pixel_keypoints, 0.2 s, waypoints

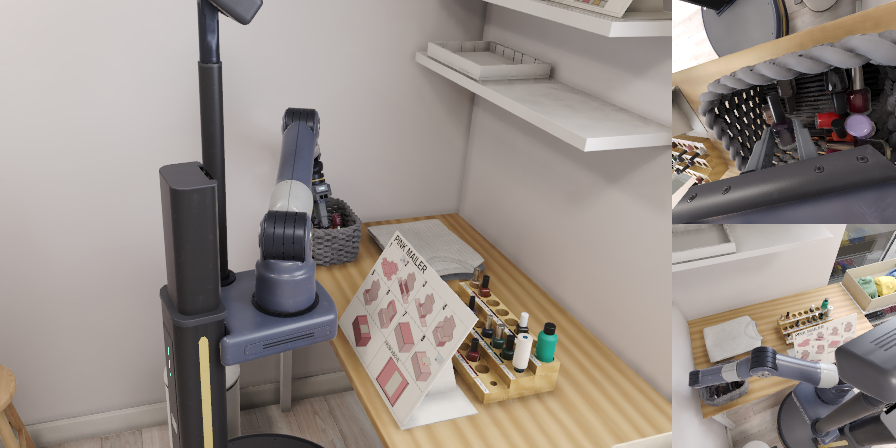R -43 -7 2135, 20 97 10, -37 -2 93, 29. Base. Camera 1034, 4 -90 -44

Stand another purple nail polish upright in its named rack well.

R481427490491482492487482488 B500500500
